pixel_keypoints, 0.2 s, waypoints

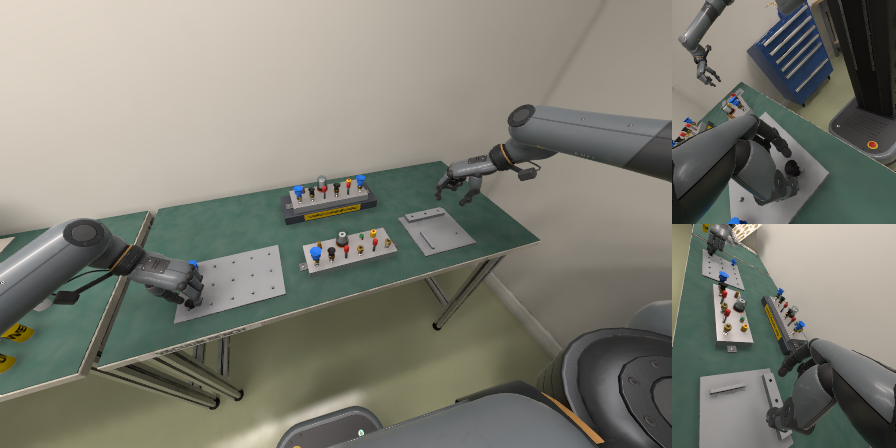R 327 -75 637, -4 70 72, -88 -36 31, 29, tips 17 15 123, 26 77 125, 6 44 75, -13 40 67. L -351 178 534, 4 71 70, -100 5 0, 16, tips 17 -24 124, 25 -69 125, 6 -43 75, -13 -40 67. Base. Head -14 45. Camera 537, 0 -71 -71

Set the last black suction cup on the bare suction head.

R633403500624465498603454502t500500500i500500500m500500499r500500500 L326571507348613506360613506t500496500i500506500m500500500r500499500 B500500500
